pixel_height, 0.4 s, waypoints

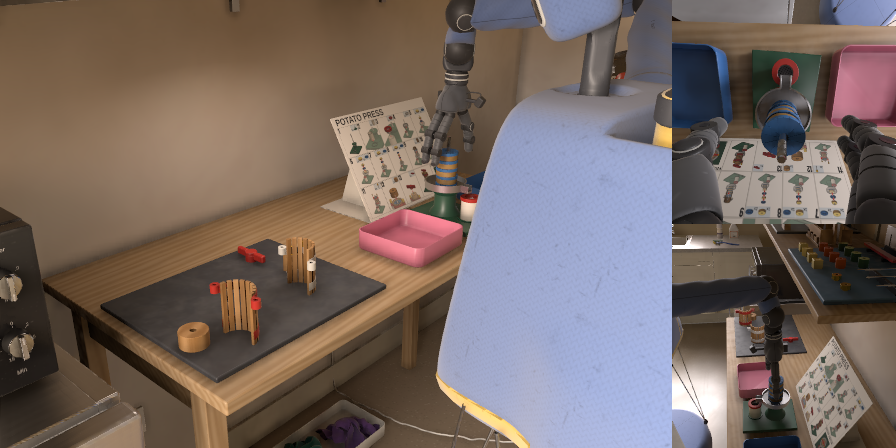R 303 453 1650, -2 100 2, -70 0 -71, 151, tips 0 -87 177, 15 86 178, -15 86 178. Base. Camera 645, 0 37 93, 100 0 0

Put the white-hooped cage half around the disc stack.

R459151204498493498490t500504500i500494500m500495500 B500500500
